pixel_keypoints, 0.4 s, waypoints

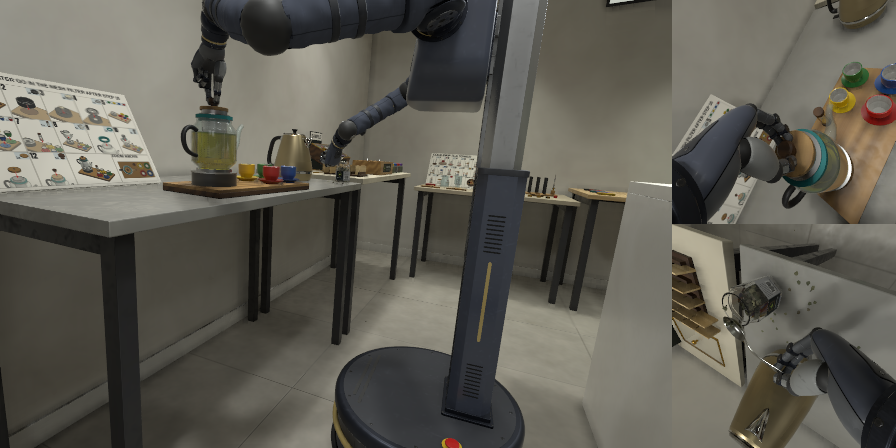R -53 -292 1579, -63 -17 76, 13 94 32, 0, tips 15 41 125, 23 55 125, 7 53 124, -10 43 56, -22 42 51. L -324 -334 988, -6 98 19, 51 19 -84, 20, tips 15 -30 124, 24 -64 125, 6 -66 125, -10 -42 56, -22 -41 51. Base. Camera 931, 7 -98 -19

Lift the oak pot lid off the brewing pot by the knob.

R504398498486394499487400499t501514495i499493498m499495498r500500500l500500500 L379242500380312506378313494t500482494i498508497m500511496r500499499l500500500
